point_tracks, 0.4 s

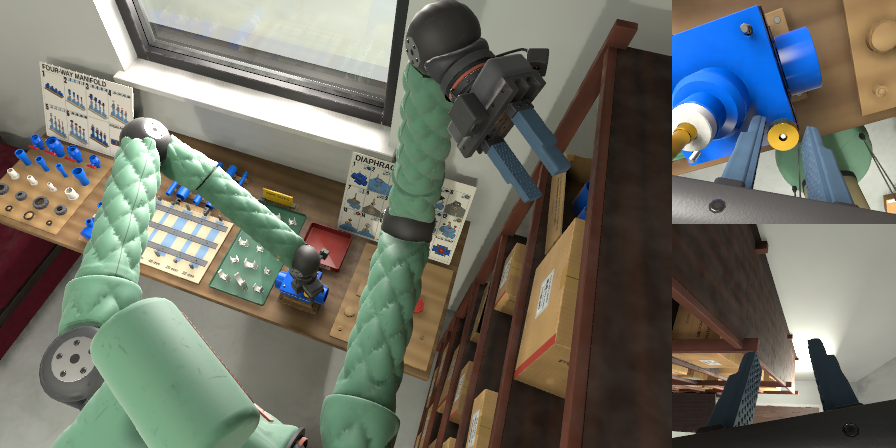R 213 -49 501, 41 83 -38, 20 -49 -85, 40. L -87 214 1493, 0 54 84, 62 66 -42, 31. Base. Camera 1482, 1 -55 -84
0: (479.7, 91.8, 0.547)
1: (524.4, 191.6, 0.526)
2: (557.0, 158.2, 0.475)
10: (305.0, 274.7, 1.392)
11: (311.8, 298.3, 1.482)
12: (301.9, 286.4, 1.503)
base: (0.000, 0.000, 0.000)

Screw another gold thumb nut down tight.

0: (479.4, 92.1, 0.547)
1: (524.1, 191.9, 0.526)
2: (556.7, 158.5, 0.475)
10: (304.8, 274.8, 1.392)
11: (315.0, 292.2, 1.494)
12: (298.4, 292.7, 1.492)
